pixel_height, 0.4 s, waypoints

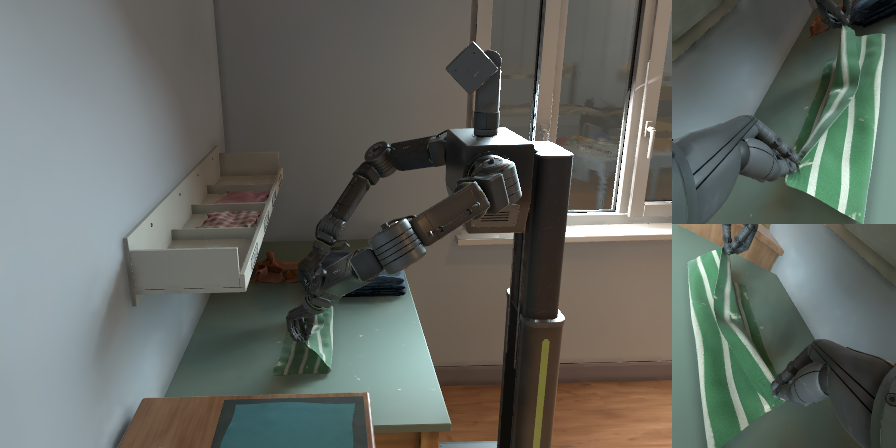R -95 767 1723, 1 100 -1, -81 0 -59, 0, tips 11 35 105, 18 37 104, 3 44 106, -11 38 102, -23 40 92. L -102 766 1403, 1 100 0, 80 -1 -60, 0, tips 13 -35 105, 21 -40 105, 3 -40 106, -10 -38 102, -23 -40 92. Base. Camera 867, -1 31 95, 100 2 0

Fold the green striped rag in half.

R300295068501502501500t504523489i498491496m501492496r500500500l500500500 L290346070500497500500t503476489i495511495m501506497l500500500 B500500500
